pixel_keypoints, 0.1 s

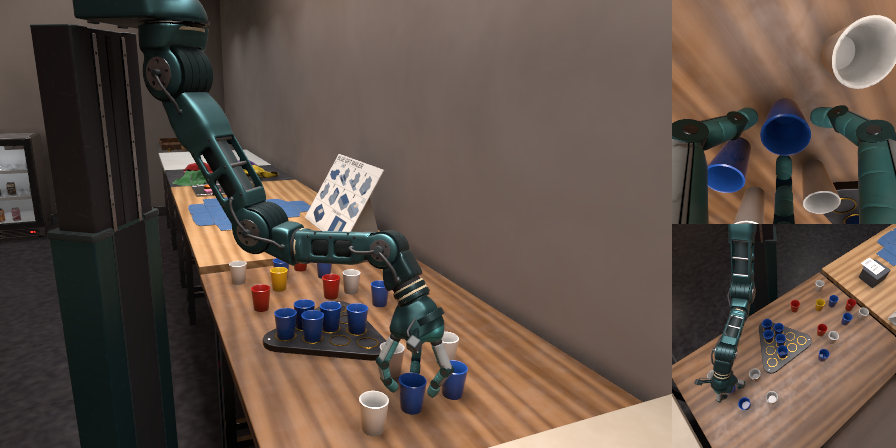R 140 281 912, -1 96 27, -74 -19 65, 61, tips 0 -38 152, 34 19 152, -34 19 153. Base. Camera 1352, 1 -96 -27

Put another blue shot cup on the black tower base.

R579640500594744500558718500t500500500i500500500m500501500 B500500500
